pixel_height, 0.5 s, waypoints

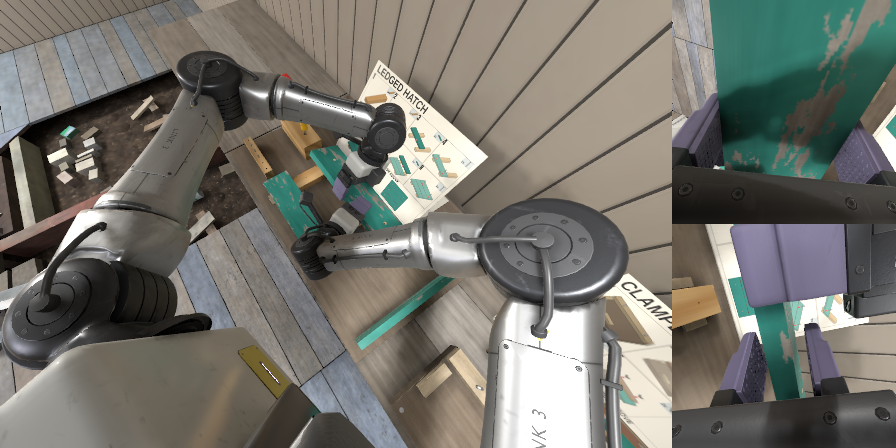R 57 489 238, 57 35 74, 31 -93 20, 36. L 47 500 306, -32 92 -21, 77 38 51, 90. Base. Head 41 68. Camera 713, 0 93 38, 100 0 0

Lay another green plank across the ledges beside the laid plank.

R353231231502518516506 L348181211501500498491 B500500500
